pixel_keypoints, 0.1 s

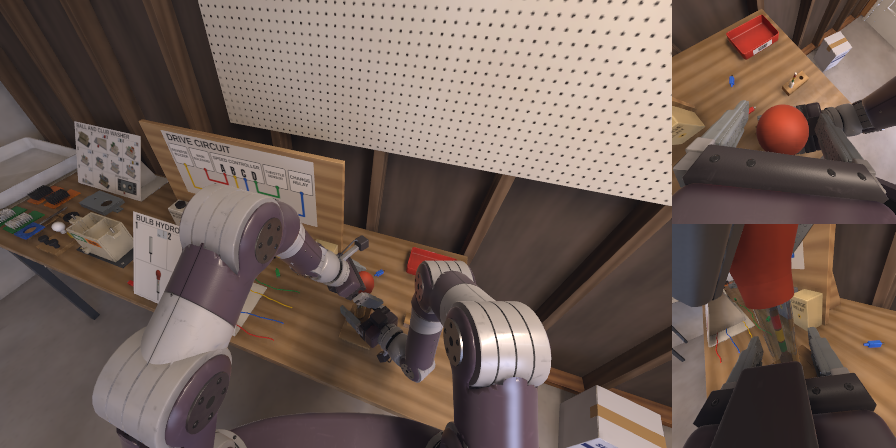R 53 228 822, -61 -44 66, 79 -43 45, 66. L 81 158 735, 61 39 69, 33 66 -67, 94. Base. Camera 882, 0 -72 -70

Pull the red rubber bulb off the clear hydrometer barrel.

R548660499512624511524610489 L502571499537608518525573482 B500500500
